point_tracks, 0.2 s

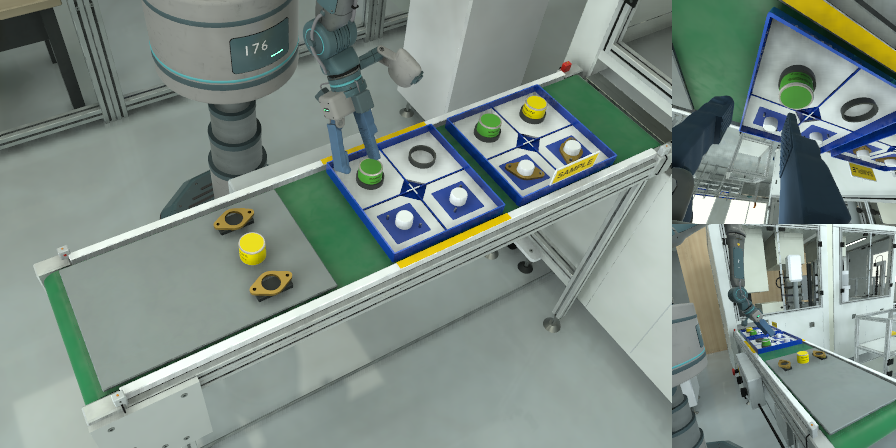R 69 -139 1311, 32 84 44, 78 -50 37, 60. Camera 1030, 4 -62 -78
0: (351.0, 97.6, 1.258)
1: (354.2, 162.6, 1.296)
2: (385.1, 144.0, 1.326)

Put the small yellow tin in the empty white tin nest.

0: (332.9, 106.5, 1.231)
1: (334.0, 173.0, 1.268)
2: (368.2, 155.2, 1.296)
